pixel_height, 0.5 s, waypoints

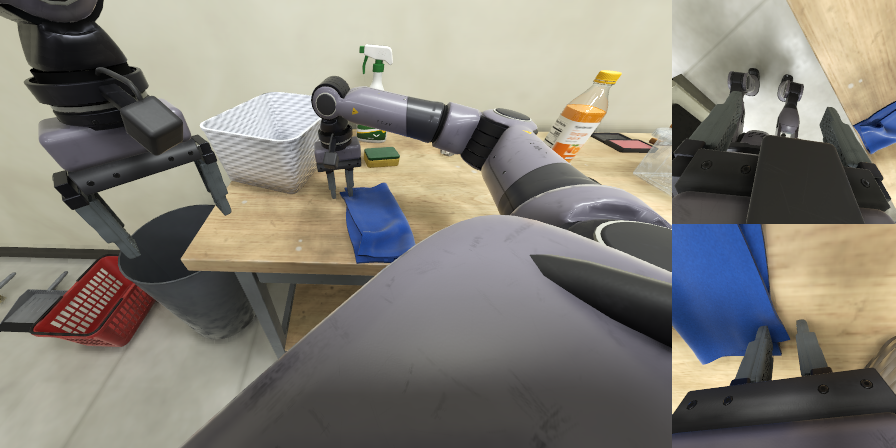R 14 332 475, 11 99 2, -99 11 -8, 30. L -188 189 207, 0 100 0, 73 0 68, 94. Camera 351, 0 68 73, 100 0 0

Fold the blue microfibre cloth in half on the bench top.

R345189020500500500470 L177220162500500500500
